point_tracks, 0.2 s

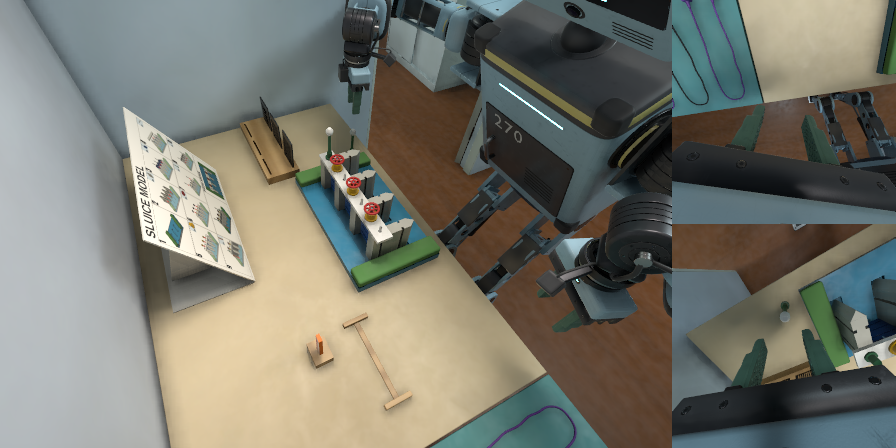R 50 -339 987, -2 60 80, 19 78 -59, 46. L 352 136 564, 0 61 80, -6 -79 60, 48. Base. Camera 757, 1 -61 -79
0: (355.8, 61.5, 0.891)
1: (350.2, 96.2, 1.006)
2: (355.4, 109.8, 0.968)
10: (598.1, 270.6, 0.469)
11: (544.3, 288.4, 0.585)
12: (562.9, 328.3, 0.543)
base: (0.000, 0.000, 0.000)

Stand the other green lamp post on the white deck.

0: (354.8, 76.7, 0.924)
1: (349.3, 108.7, 1.039)
2: (354.3, 122.3, 1.000)
10: (598.0, 270.6, 0.469)
11: (544.2, 288.4, 0.585)
12: (562.8, 328.3, 0.544)
